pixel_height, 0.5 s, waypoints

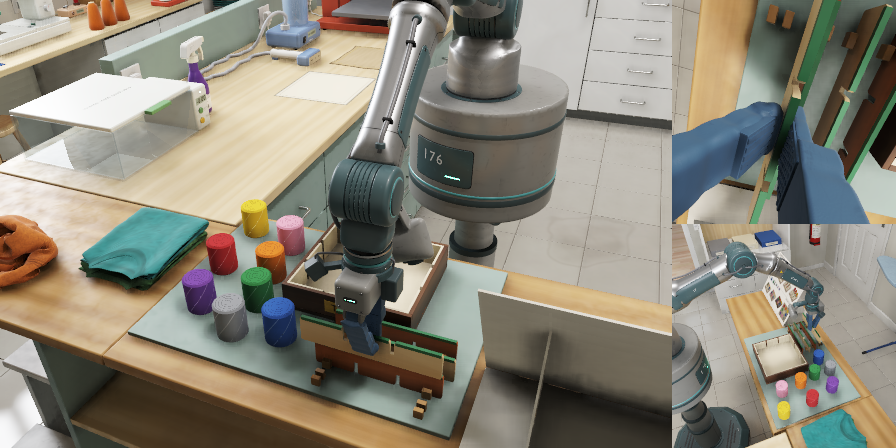R 24 614 649, 0 100 0, 42 0 91, 4. Base. Camera 703, -2 53 85, 100 4 0

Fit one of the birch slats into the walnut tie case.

R371259103501500500496 B500500500
